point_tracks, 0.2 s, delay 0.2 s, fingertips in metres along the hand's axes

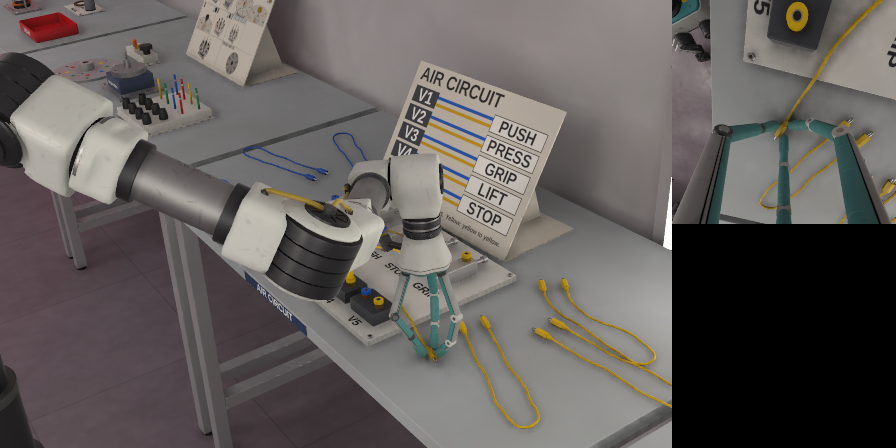R 157 203 1474, 11 93 35, 96 -19 20, 16, tips 0 -15 200, 12 7 199, -12 7 199. Base. Camera 902, -7 -88 -48
0: (425.5, 280.4, 1.432)
1: (420.8, 349.4, 1.470)
2: (441.3, 344.6, 1.478)
3 thumb: (0.000, -0.015, 0.200)
4 index: (0.012, 0.007, 0.199)
5 middle: (-0.012, 0.007, 0.199)
base: (0.000, 0.000, 0.000)

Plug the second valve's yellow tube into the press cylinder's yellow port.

0: (425.2, 284.2, 1.435)
1: (420.5, 352.9, 1.474)
2: (441.1, 348.0, 1.481)
3 thumb: (0.000, -0.014, 0.199)
4 index: (0.011, 0.006, 0.200)
5 middle: (-0.013, 0.007, 0.200)
